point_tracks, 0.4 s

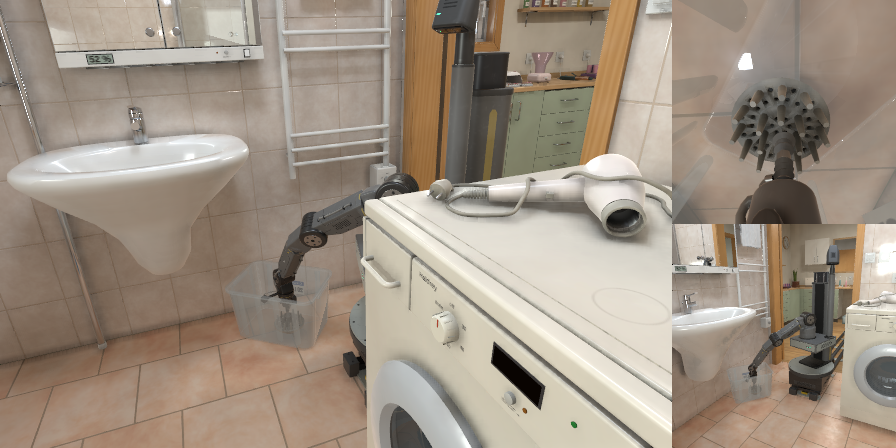R -205 393 1774, 4 92 39, -52 -31 80, 0. Camera 1115, -4 -92 -39
0: (284.6, 290.8, 1.728)
1: (288.0, 316.0, 1.766)
2: (286.0, 313.7, 1.782)

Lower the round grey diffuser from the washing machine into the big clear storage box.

0: (284.8, 291.1, 1.728)
1: (290.2, 318.6, 1.750)
2: (284.1, 311.8, 1.798)
